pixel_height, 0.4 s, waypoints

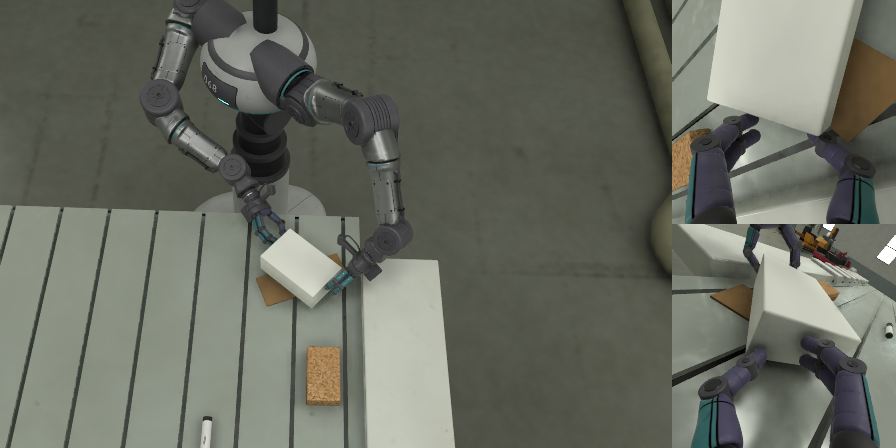R -25 1409 932, 56 28 -78, -62 -49 -62, 24, tips 0 -19 96, 8 18 97, -8 16 96. L 97 1404 825, -56 82 -15, 46 45 76, 35, tips 0 23 96, 8 -24 97, -8 -23 97. Camera 1447, 6 82 57, 100 -7 0

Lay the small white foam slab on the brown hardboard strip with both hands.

R279240030500500500501t500500501i500501501m500500500 L336284034501501501501t500502501i500505500m500499500
